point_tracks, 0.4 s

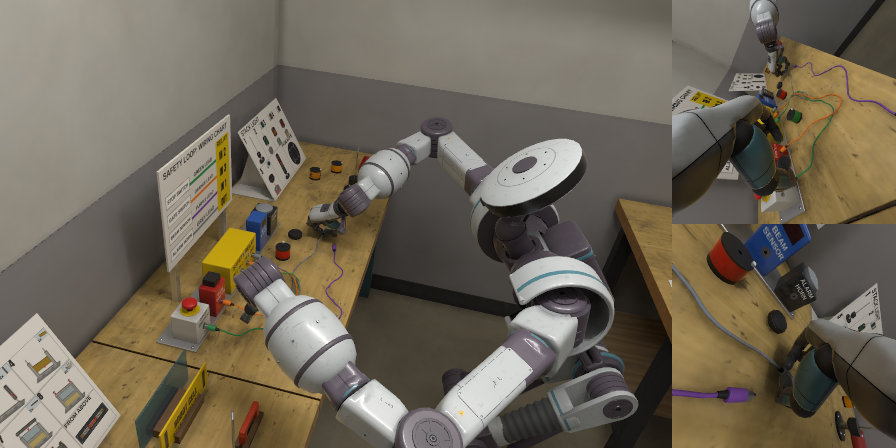R -39 29 1882, 8 55 83, -91 -31 29, 1, tips 24 43 132, 27 73 135, 9 56 79. L -211 207 1313, -46 64 61, -25 57 -78, 15, tips 24 -33 133, 26 -83 135, 9 -54 92. Base. Camera 1838, 8 -84 -53
0: (320.5, 212.1, 1.783)
1: (326.7, 232.1, 1.879)
2: (321.4, 230.3, 1.885)
3: (0.024, 0.043, 0.132)
4: (0.027, 0.073, 0.135)
5: (0.009, 0.056, 0.079)
10: (268.6, 278.5, 1.240)
11: (247.5, 311.4, 1.300)
12: (252.8, 301.7, 1.327)
13: (0.024, -0.033, 0.133)
14: (0.026, -0.083, 0.135)
15: (0.009, -0.054, 0.092)
base: (0.000, 0.000, 0.000)

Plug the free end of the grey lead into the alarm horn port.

0: (323.0, 201.1, 1.757)
1: (326.2, 221.3, 1.857)
2: (320.7, 220.0, 1.859)
3: (0.025, 0.047, 0.131)
4: (0.028, 0.070, 0.134)
5: (0.009, 0.055, 0.079)
10: (268.8, 278.4, 1.240)
11: (247.6, 311.4, 1.299)
12: (253.0, 301.5, 1.327)
